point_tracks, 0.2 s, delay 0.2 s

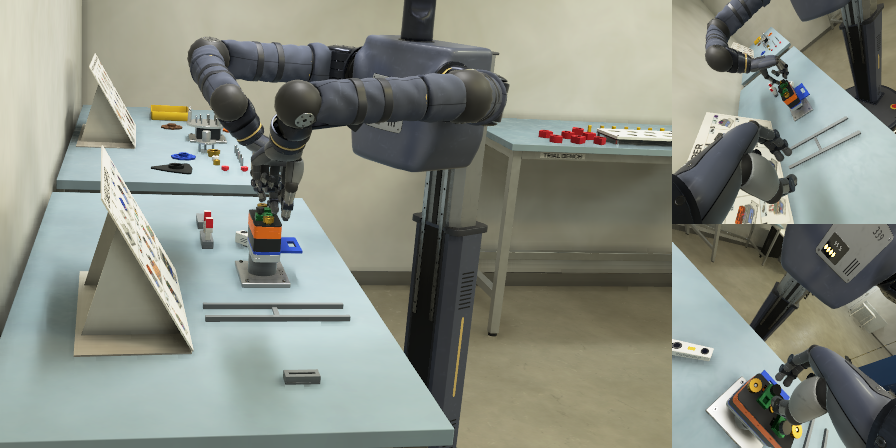R -135 -60 1948, -6 96 26, 90 -6 43, 21, tips 15 29 124, 24 65 126, 7 65 125, -10 40 66, -22 40 59. L -89 -25 1588, -8 96 26, 29 28 -92, 26, tips 14 -26 124, 24 -67 125, 6 -67 125, -10 -40 66, -22 -39 60. Base. Camera 1490, 8 -96 -27
0: (272.8, 136.9, 1.917)
1: (260.8, 194.4, 1.940)
2: (279.2, 193.6, 1.957)
3: (0.015, 0.029, 0.124)
4: (0.024, 0.065, 0.126)
5: (0.007, 0.065, 0.125)
6: (-0.010, 0.040, 0.066)
7: (-0.022, 0.040, 0.059)
10: (286.7, 138.2, 1.556)
11: (285.5, 211.7, 1.567)
12: (278.9, 204.6, 1.609)
13: (0.014, -0.026, 0.124)
14: (0.024, -0.067, 0.125)
15: (0.006, -0.067, 0.125)
16: (-0.010, -0.040, 0.066)
17: (-0.022, -0.039, 0.060)
base: (0.000, 0.000, 0.000)

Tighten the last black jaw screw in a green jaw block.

0: (272.9, 140.1, 1.916)
1: (264.5, 198.8, 1.931)
2: (274.8, 195.2, 1.967)
4: (0.024, 0.064, 0.125)
5: (0.007, 0.064, 0.125)
10: (286.8, 137.7, 1.556)
11: (285.6, 211.2, 1.566)
12: (279.0, 204.1, 1.609)
17: (-0.021, -0.039, 0.060)
